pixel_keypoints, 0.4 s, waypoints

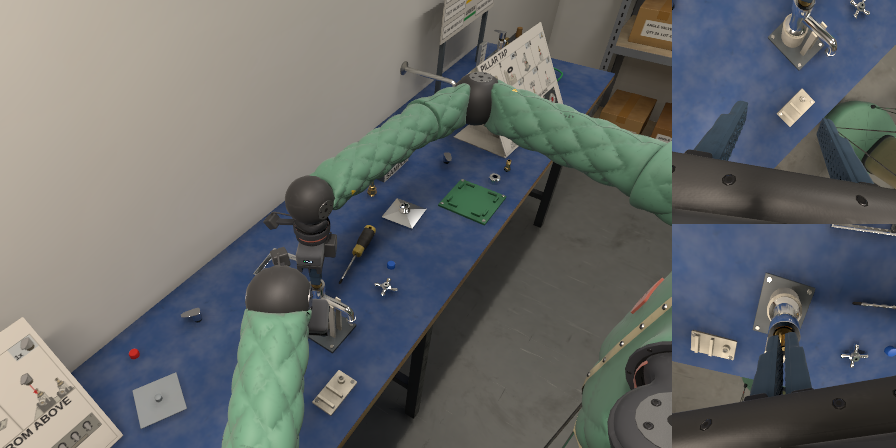R -41 109 1054, 3 73 68, 13 -68 72, 5. L -62 176 858, 6 38 93, 100 2 -7, 70. Base. Camera 965, -3 -73 -68

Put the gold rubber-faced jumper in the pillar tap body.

R476518503478588501481571505 L453631500
